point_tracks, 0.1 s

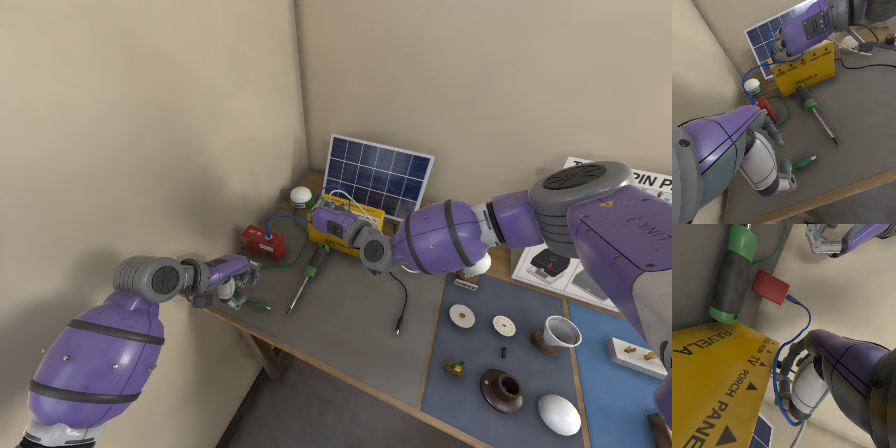R -17 -51 670, -1 -60 80, -100 -2 -3, 0, tips 17 35 106, 21 54 109, 6 45 63, -10 44 56. L -192 153 589, 20 73 66, -33 68 -65, 12, tips 17 -28 106, 18 -66 108, 6 -43 74, -10 -40 66. Base. Camera 575, 0 -69 -72
0: (327.8, 232.6, 0.574)
1: (332.3, 202.9, 0.671)
2: (324.4, 202.7, 0.670)
3: (0.017, 0.035, 0.106)
4: (0.021, 0.054, 0.109)
5: (0.006, 0.045, 0.063)
6: (-0.010, 0.044, 0.056)
10: (222.7, 257.3, 0.510)
11: (244.4, 298.3, 0.579)
12: (252.2, 286.2, 0.599)
13: (0.017, -0.028, 0.106)
14: (0.018, -0.066, 0.108)
15: (0.006, -0.043, 0.074)
16: (-0.010, -0.040, 0.066)
base: (0.000, 0.000, 0.000)

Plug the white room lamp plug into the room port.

0: (328.4, 233.2, 0.576)
1: (333.0, 203.5, 0.672)
2: (324.9, 203.3, 0.672)
3: (0.019, 0.051, 0.097)
4: (0.021, 0.038, 0.098)
5: (0.007, 0.045, 0.063)
10: (222.8, 257.2, 0.510)
11: (244.4, 298.3, 0.579)
12: (252.3, 286.0, 0.599)
13: (0.016, -0.027, 0.106)
16: (-0.010, -0.040, 0.065)
